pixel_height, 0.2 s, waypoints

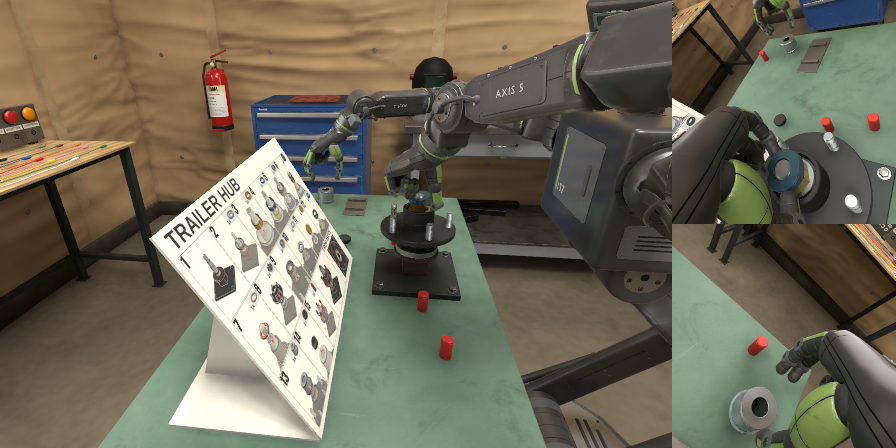R -40 343 1056, 0 100 0, -100 0 2, 57, tips 15 11 124, 24 83 125, 6 83 125, -10 40 66, -21 39 60. L 144 270 646, 12 99 10, 60 1 -80, 20, tips 16 -22 106, 17 -71 107, 6 -44 67, -10 -42 60, -21 -41 54. Base. Camera 423, -1 43 90, 100 2 0

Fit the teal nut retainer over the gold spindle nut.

R324175080500500500501t500501500i500500500m500499500r500500499l500501499 L416204153500500500503t499503500i500497500m500500501r500500500l500500501 B500500500
